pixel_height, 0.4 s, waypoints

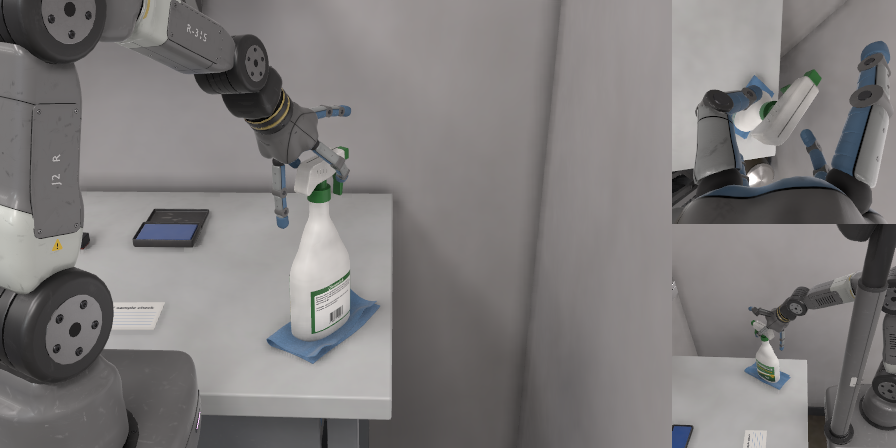R -35 418 1009, 39 77 51, 79 1 -61, 64, tips 0 -39 123, 90 0 114, 0 39 123, -89 0 114. Camera 675, -1 45 89, 100 2 0

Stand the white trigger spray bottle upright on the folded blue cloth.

R307157277500500500502t500499500i505500496m500501500r494500495
